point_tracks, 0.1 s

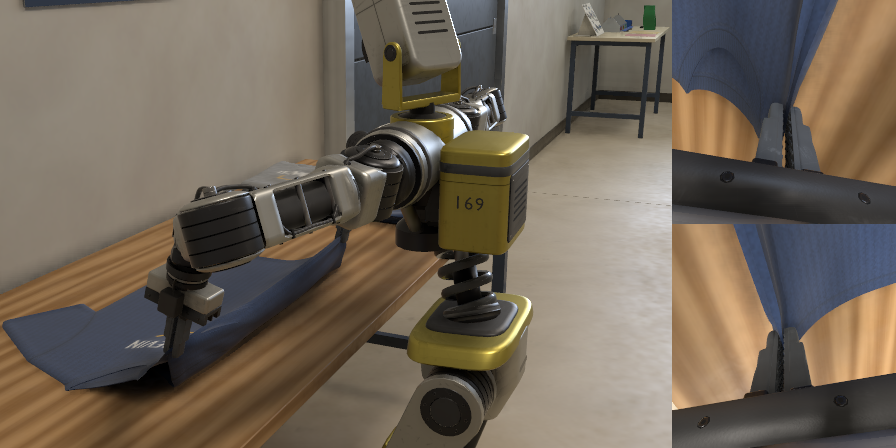R 13 26 1895, -22 89 39, -88 -35 32, 3. L -254 193 1350, -23 89 38, 87 37 -32, 5. Base. Camera 1457, -1 -96 -29
0: (353.4, 185.3, 1.849)
1: (345.7, 236.8, 1.891)
2: (336.4, 233.0, 1.899)
10: (185.9, 279.6, 1.304)
11: (179.7, 349.2, 1.346)
12: (166.8, 342.6, 1.354)
base: (0.000, 0.000, 0.000)

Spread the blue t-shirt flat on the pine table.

0: (361.0, 192.3, 1.846)
1: (351.1, 243.0, 1.890)
2: (343.1, 239.5, 1.896)
10: (194.9, 289.3, 1.300)
11: (186.7, 358.1, 1.344)
12: (174.6, 351.6, 1.351)
